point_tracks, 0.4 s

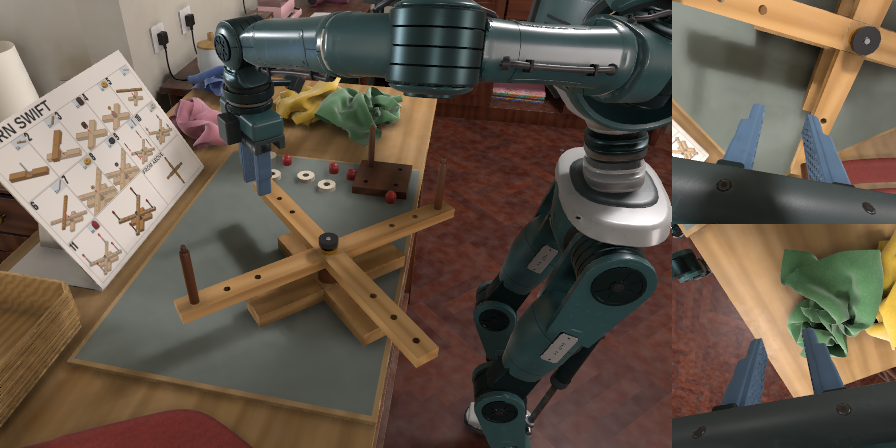R 119 -425 1240, 0 80 60, -90 -26 35, 34. L -120 -67 830, -1 81 59, 55 49 -67, 36. Base. Camera 645, 0 -80 -59
0: (390.7, -20.5, 1.168)
1: (398.5, 37.6, 1.230)
2: (376.5, 34.3, 1.249)
10: (249.1, 105.1, 0.760)
11: (264.3, 187.2, 0.812)
12: (247.8, 171.2, 0.849)
base: (0.000, 0.000, 0.000)

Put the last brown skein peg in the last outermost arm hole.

0: (390.6, -20.5, 1.168)
1: (398.5, 37.7, 1.231)
2: (376.5, 34.3, 1.249)
10: (294.2, 86.8, 0.848)
11: (305.9, 161.7, 0.900)
12: (289.4, 148.2, 0.938)
